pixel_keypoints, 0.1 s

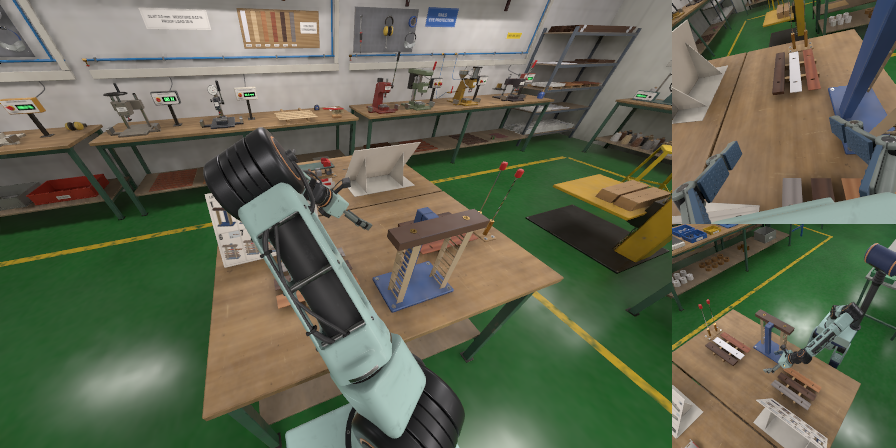R 81 -30 833, 63 28 72, 51 55 -66, 138. Base. Head -20 39. Camera 717, 0 -78 -63

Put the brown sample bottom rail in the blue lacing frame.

R502477530513477522535510519 B500500500
